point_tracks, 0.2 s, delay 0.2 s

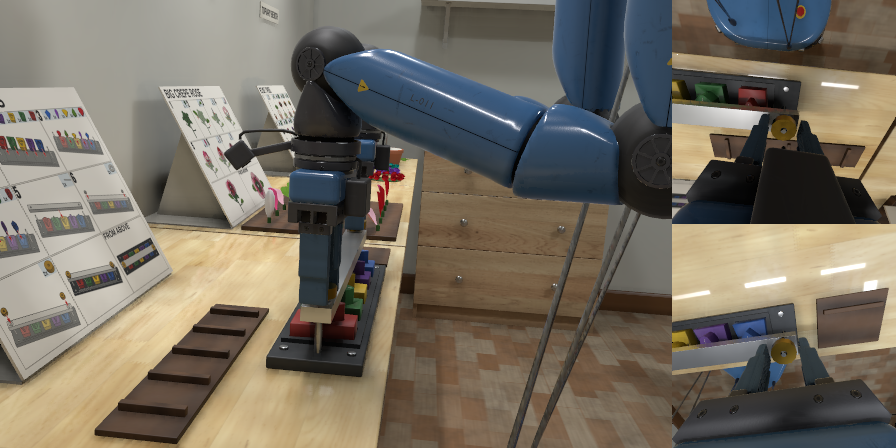R 30 -8 1148, -5 98 19, 9 -18 98, 41. L -17 64 778, -5 98 19, -21 17 -96, 41. Camera 1016, 5 -98 -19
0: (359.0, 139.0, 1.126)
1: (353.3, 221.4, 1.118)
2: (355.8, 214.4, 1.178)
10: (323.8, 169.5, 0.755)
11: (311.6, 292.8, 0.748)
12: (325.2, 277.7, 0.807)

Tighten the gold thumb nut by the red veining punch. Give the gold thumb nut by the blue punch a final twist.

0: (359.1, 140.1, 1.125)
1: (358.1, 222.7, 1.118)
2: (351.7, 215.3, 1.177)
10: (324.8, 169.9, 0.755)
11: (319.0, 293.7, 0.747)
12: (320.1, 277.7, 0.808)
